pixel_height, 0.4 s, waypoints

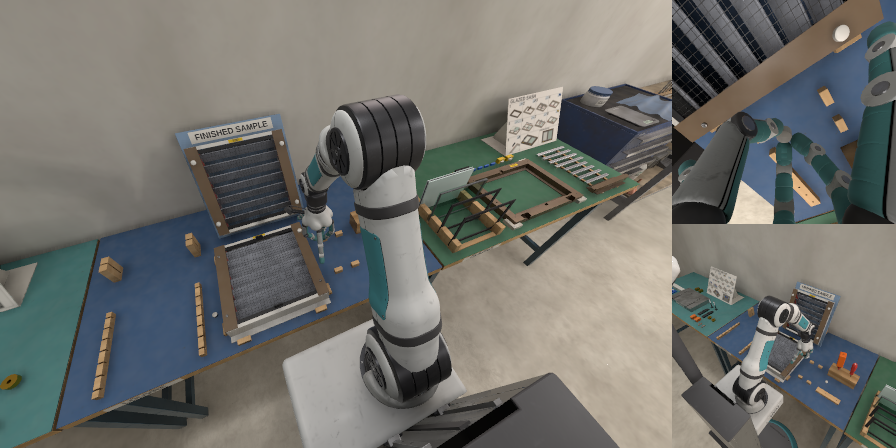R -60 714 544, 0 100 0, 90 0 44, 14, tips 0 -15 146, 106 -35 135, 9 12 146, -9 12 147, -104 -34 137. Base. Camera 846, 0 77 64, 100 0 0

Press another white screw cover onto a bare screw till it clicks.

R318257123499443500497t500501500i500501500m499499500r500499499l496499496 B500500500
